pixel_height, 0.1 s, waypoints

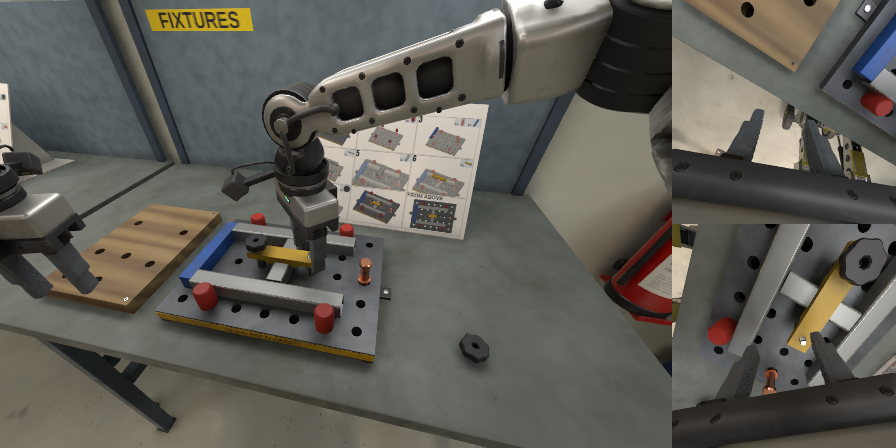R -44 284 302, -1 100 1, -50 -1 87, 59. L -354 261 214, 0 100 0, 99 0 12, 46. Base. Head -6 37. Camera 393, 0 61 80, 100 0 0

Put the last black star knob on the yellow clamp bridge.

R318255106499490499499 L062283132500500500500 B500500500
